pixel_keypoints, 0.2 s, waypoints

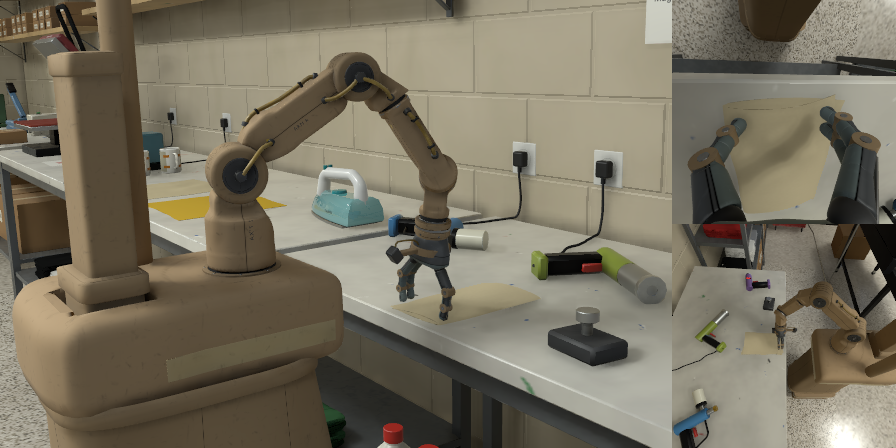R 151 134 1409, -6 94 34, -61 -30 74, 75, tips 0 -46 122, 10 43 123, -10 44 123. Camera 445, -4 -98 -20

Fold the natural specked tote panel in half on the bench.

R595521497606632501566606490t500507500i500496500m500496500
